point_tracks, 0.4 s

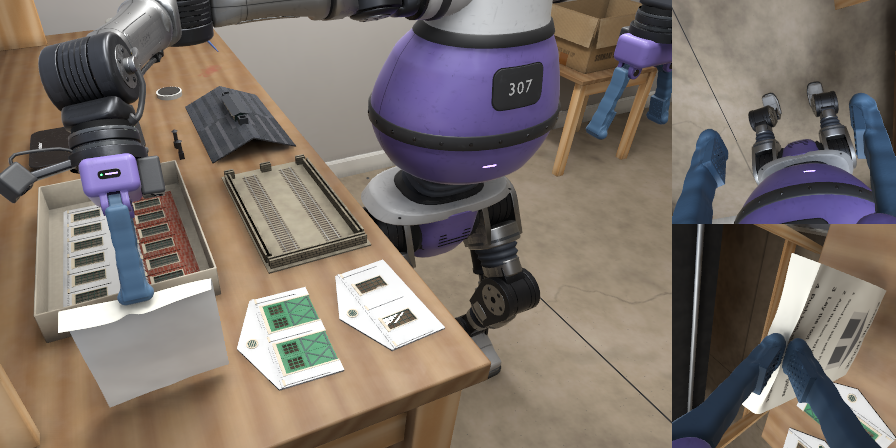R -191 62 513, 20 98 -2, -31 8 95, 1. L 415 -146 766, 1 81 59, -92 24 -31, 100. Camera 533, -1 -81 -59
0: (109.2, 164.7, 0.515)
1: (133.5, 288.6, 0.503)
2: (134.5, 287.8, 0.523)
10: (656.4, 34.3, 0.696)
11: (595.0, 127.8, 0.747)
12: (658.5, 112.8, 0.785)

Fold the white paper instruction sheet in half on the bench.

0: (116.9, 194.1, 0.517)
1: (141.5, 317.1, 0.521)
2: (141.5, 312.7, 0.540)
10: (656.5, 34.4, 0.695)
11: (595.1, 128.0, 0.747)
12: (658.5, 112.9, 0.785)
